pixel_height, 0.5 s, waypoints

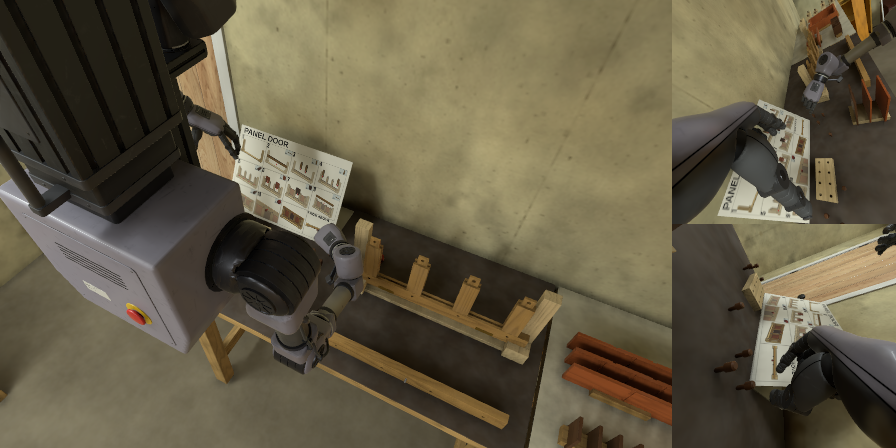R 8 1060 871, 19 78 60, -74 -29 61, 13, tips 15 27 124, 22 66 126, 5 43 74, -11 40 67, -27 38 60. L -319 767 943, -1 100 0, -100 -1 -5, 96, tips 15 12 123, 26 -105 124, 5 -106 125, -16 -106 122, -40 -102 103. Base. Camera 1141, 2 74 67, 100 -2 0

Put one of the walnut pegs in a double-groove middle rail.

R329240078500499501499t500499500i500500499m500500501r500500500l500500500 L213152374500500500500 B500500500
